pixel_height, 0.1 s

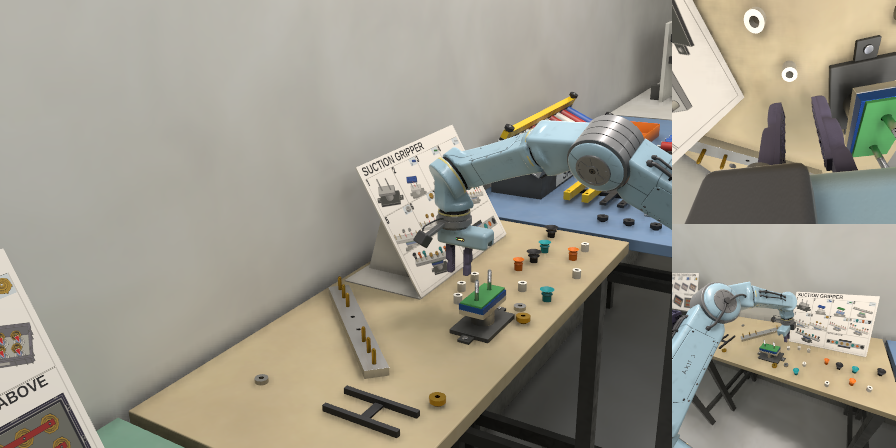R 206 634 1470, 0 100 0, 81 0 -58, 24. Base. Camera 715, -2 34 94, 100 5 0

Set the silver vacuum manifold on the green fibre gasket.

R452266081500500500500 B500529500
